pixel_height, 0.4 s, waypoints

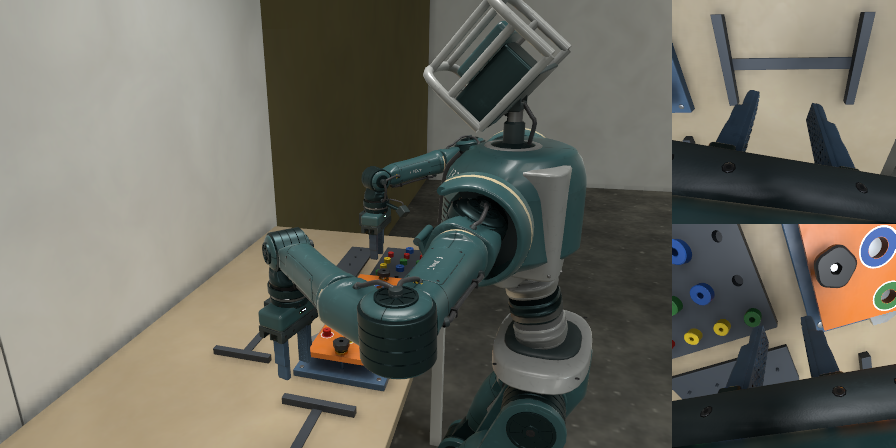R 92 591 1417, 0 100 -1, -41 -1 -91, 33. L -89 533 804, 0 100 1, -54 1 -84, 47. Base. Camera 699, -1 34 94, 100 4 0

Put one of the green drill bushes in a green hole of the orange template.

R378262057500492501500 L294362167 B500500500
